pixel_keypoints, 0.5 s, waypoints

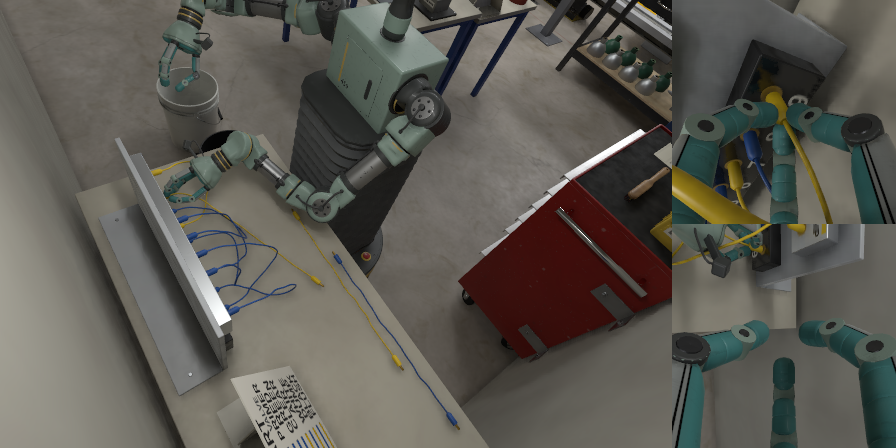R -425 -363 1007, -35 93 11, -81 -24 -53, 26, tips 0 -21 147, 18 11 146, -18 11 146. L -454 -80 1081, -81 57 -9, -41 -45 79, 6, tips 0 11 146, 11 -7 146, -8 -4 146. Base. Camera 1018, 20 -53 -83

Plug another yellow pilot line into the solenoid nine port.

R349220500345295502323281498t500500500i500500500m500500500 L369421496332455493333459499t500488494i486509491m515509490 B500500500
